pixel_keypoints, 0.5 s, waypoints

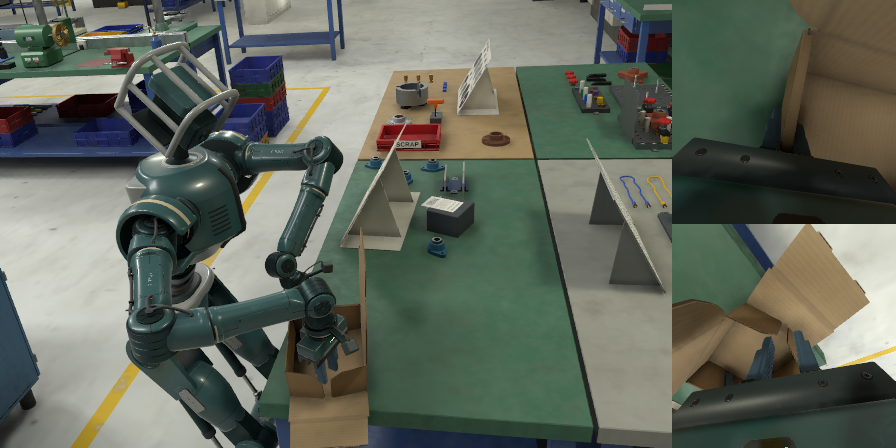R -17 307 1338, 9 81 59, -55 53 -64, 29. L -15 252 1614, 56 74 38, 1 45 -89, 9. Base. Camera 986, -8 -88 -46

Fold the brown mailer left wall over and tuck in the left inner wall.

R487669495501718494482736501 L466600502493653504493645499 B500500500
